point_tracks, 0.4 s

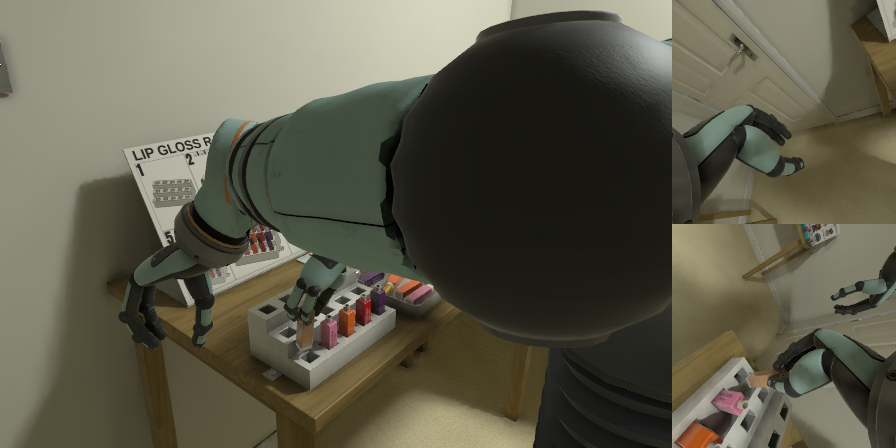R -36 120 666, -27 78 57, -64 30 -71, 9, tips 13 26 104, 18 47 104, 4 50 106. L -159 110 494, 0 93 37, 99 5 -14, 30, tips 13 -18 105, 18 -60 105, 3 -61 105. Base. Camera 466, 0 -93 -37
0: (332.1, 245.2, 0.598)
1: (315.7, 308.2, 0.676)
2: (300.9, 317.6, 0.655)
3: (0.013, 0.026, 0.104)
4: (0.018, 0.047, 0.104)
5: (0.004, 0.050, 0.106)
10: (159.9, 221.4, 0.450)
11: (199.5, 335.8, 0.491)
12: (152.1, 331.7, 0.498)
13: (0.013, -0.018, 0.105)
14: (0.018, -0.060, 0.105)
15: (0.003, -0.061, 0.105)
base: (0.000, 0.000, 0.000)

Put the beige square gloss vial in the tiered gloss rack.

0: (331.8, 244.3, 0.598)
1: (313.1, 308.9, 0.673)
2: (302.9, 315.3, 0.658)
3: (0.012, 0.036, 0.101)
4: (0.018, 0.046, 0.104)
5: (0.004, 0.040, 0.102)
10: (158.9, 220.1, 0.450)
11: (198.8, 334.8, 0.490)
12: (151.6, 330.7, 0.497)
15: (0.003, -0.061, 0.106)
